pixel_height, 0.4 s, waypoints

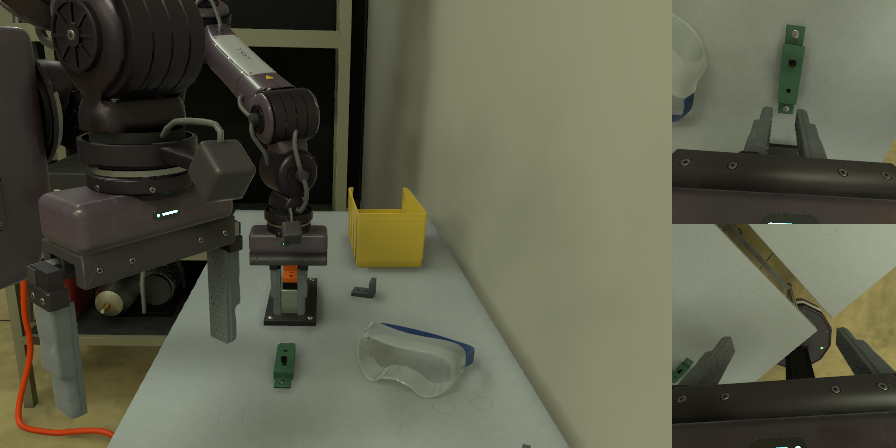R -120 205 347, 0 100 0, -62 0 -78, 110. L -62 374 784, 0 100 0, -100 0 -4, 24. Base. Camera 460, 1 30 95, 100 -2 0

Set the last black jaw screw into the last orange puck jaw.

R154354254500500500500 L282330065500500500500 B500500500
